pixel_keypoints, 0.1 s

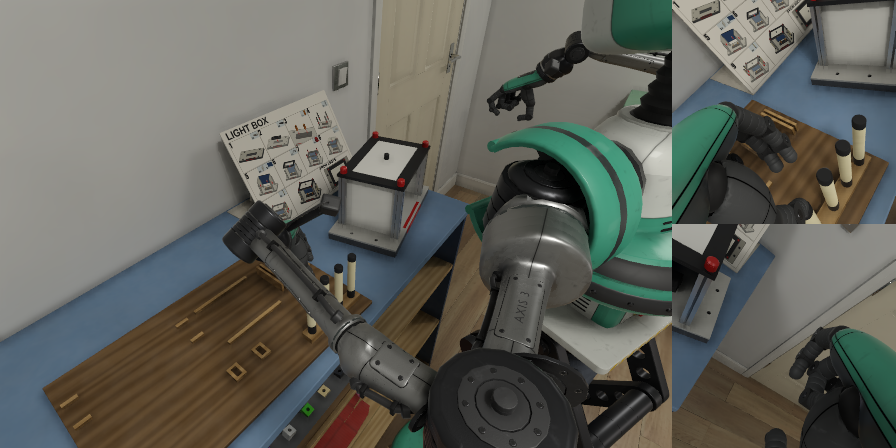R 467 -285 1054, 0 80 60, -77 -38 51, 30, tips 16 16 107, 16 78 108, 7 43 74, -10 40 66, -21 39 60. L -52 75 693, 33 69 65, 26 59 -76, 31, tips 15 -24 124, 24 -71 125, 6 -70 125, -10 -40 66, -21 -39 60. Base. Camera 1554, -1 -80 -60

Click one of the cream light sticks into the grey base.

R682275500679347498658339502t500500500i500500499m500500500r500500500l501500499 L444508506474589508469563502t500499500r500500500l500500500 B500500500
